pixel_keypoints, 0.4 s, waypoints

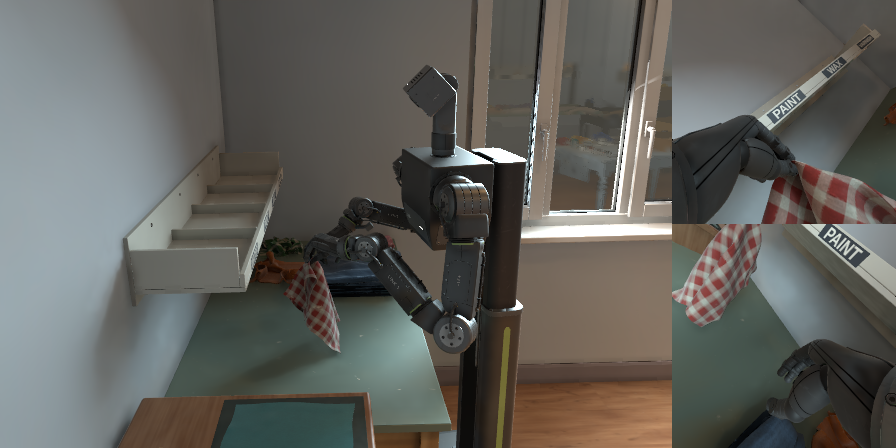R -15 120 1945, -10 97 24, -88 3 -48, 30, tips 12 18 104, 18 61 105, 3 61 105, -10 61 102, -23 63 92. L -67 93 1630, -56 62 55, 67 73 -14, 0, tips 13 -32 106, 17 -44 106, 3 -42 106, -11 -39 102, -23 -40 92. Base. Camera 867, -2 -95 -31

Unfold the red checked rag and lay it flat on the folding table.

R498500500502552501487554499t500500500i500500500m500500500r500500500 L496502486471550477465542475t501480493i500509497m501506497r500500500l500499500 B500500500
